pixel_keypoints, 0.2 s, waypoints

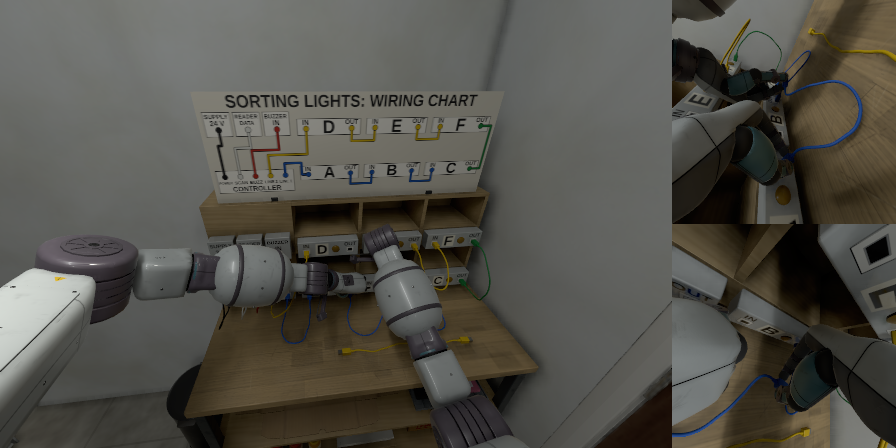R 217 247 835, 27 96 7, 38 -17 91, 4, tips 20 39 153, 25 71 155, 9 56 79. L 51 243 882, -2 44 90, -97 21 -12, 0, tips 22 -43 153, 25 -71 154, 9 -56 78. Base. Head 0 29. Camera 694, 0 -88 -48

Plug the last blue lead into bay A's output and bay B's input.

R553557501562608507563606495t502507498i501494498m500500500 L516588504510600504516598504t501488497i502512496m500500500 B500500500
